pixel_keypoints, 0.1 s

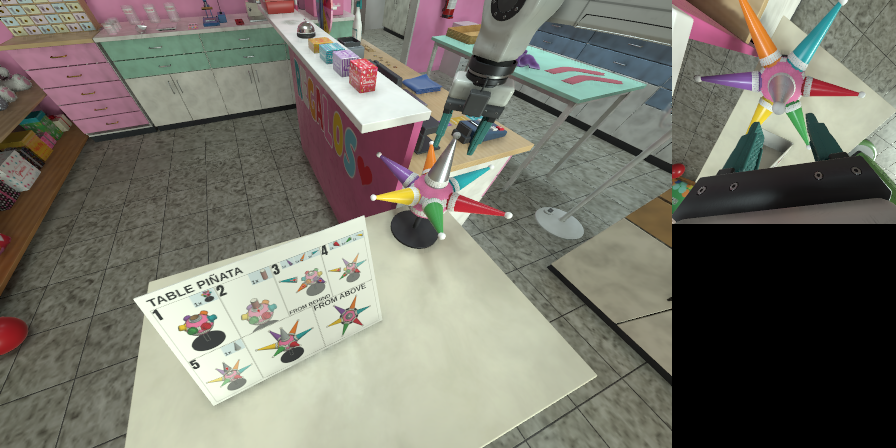R 255 -174 481, 0 61 79, 91 34 -26, 60. Base. Head -20 52. Camera 1400, 0 -62 -79

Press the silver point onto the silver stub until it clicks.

R653270390599368414641382410 E500499
